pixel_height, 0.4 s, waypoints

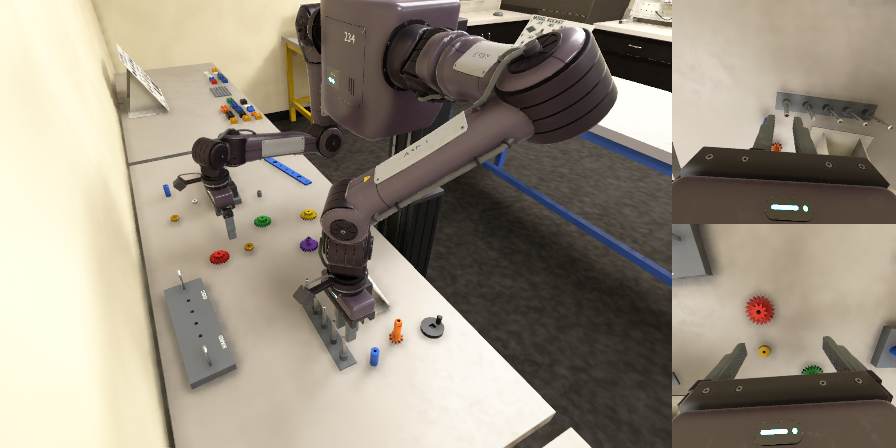R -300 617 828, 0 100 0, -50 0 87, 110. L 21 594 458, 0 100 0, -50 0 87, 26. Base. Camera 699, 0 60 80, 100 0 0

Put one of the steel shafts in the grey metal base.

R224222082 L343341054500501500500 B500500500
